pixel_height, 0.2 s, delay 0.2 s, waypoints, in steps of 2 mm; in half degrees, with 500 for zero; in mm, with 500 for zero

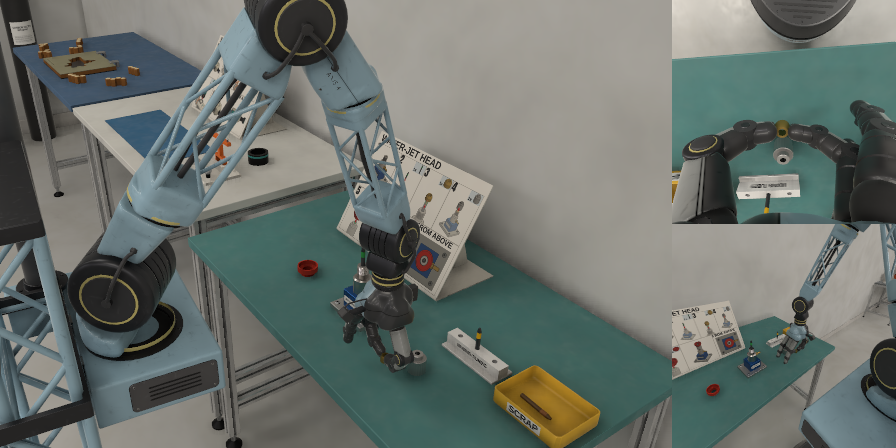R 96 868 1033, 0 100 0, -45 0 89, 13, tips 0 -21 158, 30 95 176, 0 15 160, -30 97 176. Camera 1734, 0 48 88, 100 0 0

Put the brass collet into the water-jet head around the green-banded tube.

R384342450500500500488t500507496i500501500m500490495r500500500
